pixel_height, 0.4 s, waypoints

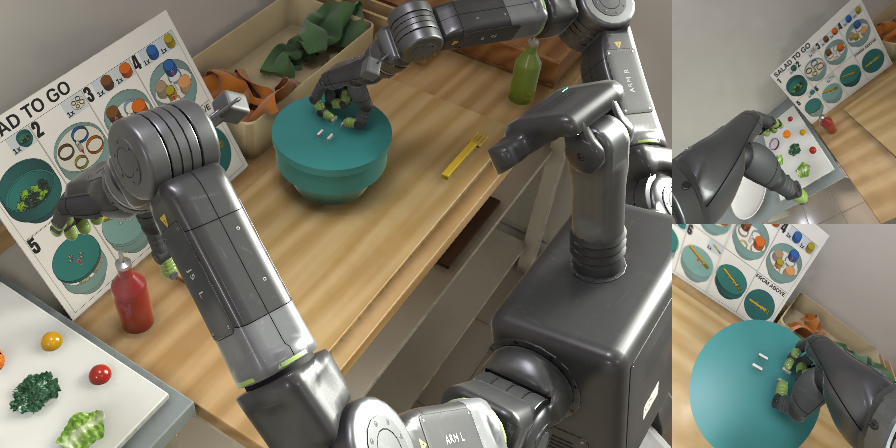R 23 844 1059, -6 99 -12, -86 1 50, 9, tips 17 30 106, 18 63 108, 6 45 63, -10 43 56, -22 42 51. L -206 629 584, 0 100 0, 80 0 -60, 96, tips 15 12 123, 21 -106 124, 4 -106 125, -13 -107 122, -28 -104 102. Base. Camera 962, 2 71 70, 100 -2 0

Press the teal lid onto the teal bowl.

R337123117500500500497t500500500i500500500m500500500r500499500l501500500 L127241333500500500500 B500500500
